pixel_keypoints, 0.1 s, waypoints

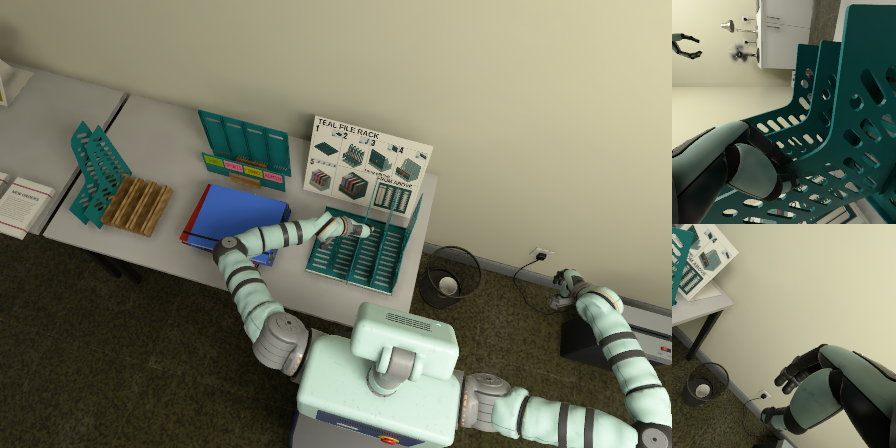R 592 172 1214, -5 43 90, 26 -87 43, 27, tips 12 20 105, 18 59 105, 3 59 105. L 93 8 1492, 21 -22 95, -95 -27 15, 0, tips 11 -32 103, 17 -41 105, 4 -42 105. Base. Camera 1523, 5 -43 -90

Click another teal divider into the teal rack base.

R743570502718605501719581502t500500500i500500500m500500501 L521513504524500504530503504t505481492i499514493m500505497 B500499500
